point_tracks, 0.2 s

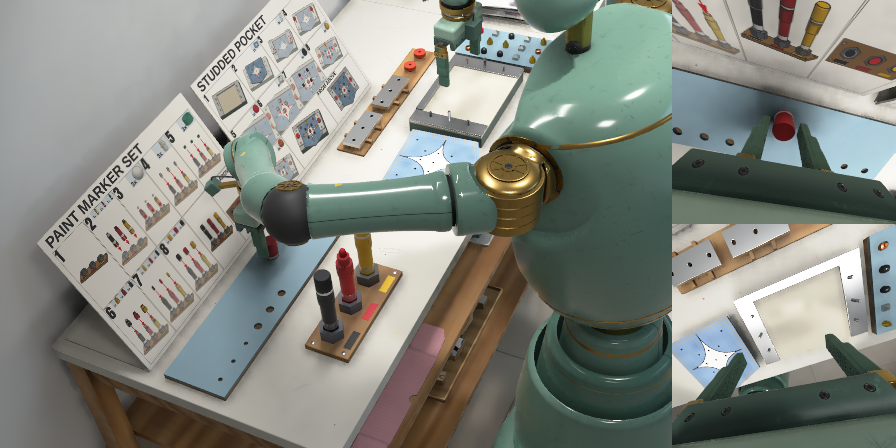R 250 -323 2073, 12 71 69, 58 -62 53, 110. L -125 34 1908, 11 72 69, 44 -66 61, 39. Base. Camera 1379, -11 -71 -69
0: (456.9, 12.7, 1.990)
1: (442.0, 80.7, 2.038)
2: (475.1, 46.4, 2.108)
10: (257.4, 193.8, 1.826)
11: (275.5, 230.7, 1.926)
12: (260.4, 251.9, 1.890)
base: (0.000, 0.000, 0.000)

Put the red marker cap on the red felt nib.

0: (457.1, 12.5, 1.989)
1: (442.2, 80.5, 2.038)
2: (475.2, 46.2, 2.108)
10: (258.4, 197.2, 1.832)
11: (276.4, 233.8, 1.932)
12: (261.4, 255.0, 1.896)
